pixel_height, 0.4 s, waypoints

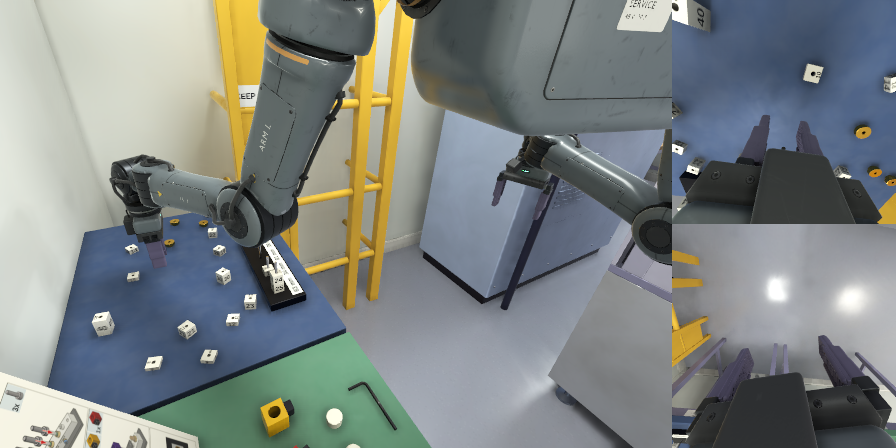R 492 378 775, 0 100 0, 72 0 -69, 94. L -408 471 638, 1 100 0, -42 1 91, 40. Base. Camera 538, 2 50 87, 100 -3 0

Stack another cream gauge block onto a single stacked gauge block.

R515206160 L128261051501502500500 B500500500
